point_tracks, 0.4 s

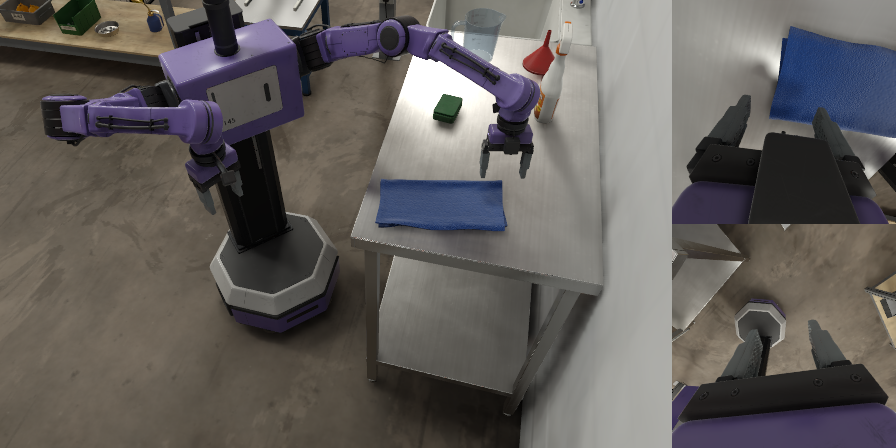R -243 -56 1145, 5 64 77, -72 56 -42, 62. L 414 -130 1317, 5 76 65, -100 -2 9, 85. Camera 1951, -5 -64 -77
0: (209.4, 156.2, 1.053)
1: (237.5, 187.1, 1.162)
2: (206.9, 207.6, 1.128)
10: (509.8, 128.1, 1.240)
11: (480.1, 170.3, 1.322)
12: (523.5, 170.7, 1.313)

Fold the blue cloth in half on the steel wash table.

0: (209.3, 156.3, 1.053)
1: (237.5, 187.1, 1.162)
2: (206.9, 207.7, 1.128)
10: (506.2, 138.8, 1.251)
11: (482.2, 179.6, 1.333)
12: (513.7, 180.2, 1.326)
